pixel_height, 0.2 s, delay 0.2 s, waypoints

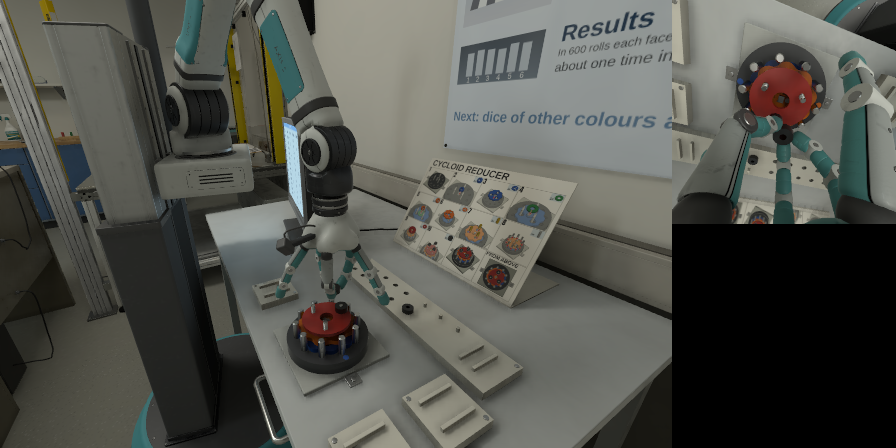R -15 316 483, 0 100 0, 15 0 99, 19, tips 0 -17 146, 92 -30 144, 10 14 146, -11 15 146, -94 -30 143. Base. Camera 436, -1 37 93, 100 3 0

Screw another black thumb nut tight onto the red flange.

R312291112500430500485t500515491i500500500m492489493r508489492l500500500 B501500500
